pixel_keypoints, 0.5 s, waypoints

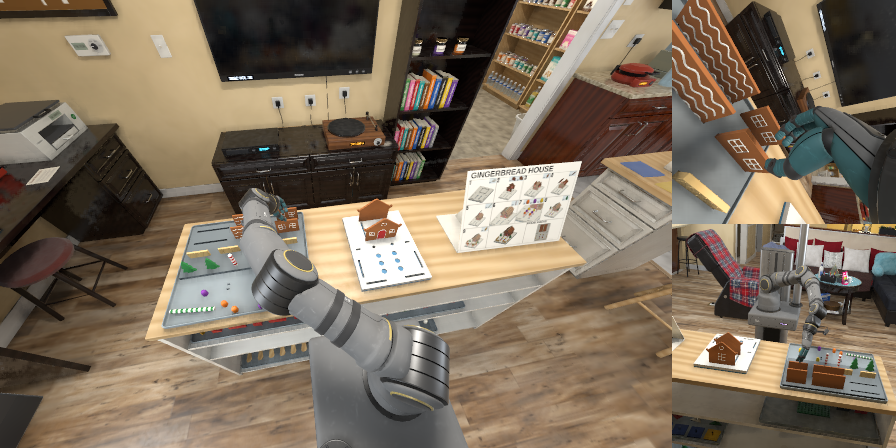R -190 -34 824, 33 54 77, -17 -77 61, 28, tips 13 19 104, 20 60 105, 6 60 105. Base. Camera 1554, 0 -65 -76

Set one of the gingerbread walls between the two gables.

R432466535450500536449490527t500505500i500495500m500495500 B500499500
